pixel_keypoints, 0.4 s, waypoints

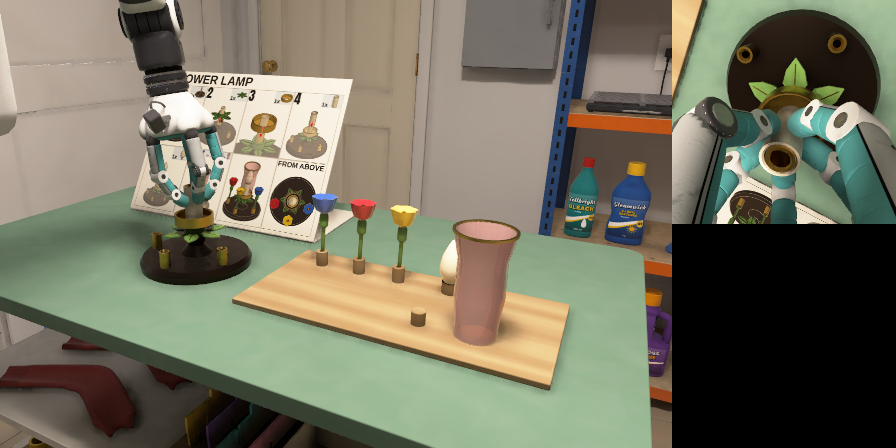R -216 -44 820, 15 95 26, -60 -12 79, 20, tips 0 -18 146, 17 -5 146, 11 15 146, -11 15 146, -17 -6 146. Base. Camera 338, 1 -95 -33

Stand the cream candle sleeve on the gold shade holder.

R339335501363456499351452503t500498499i501500500m501502500r499502500l498500500 B500500500
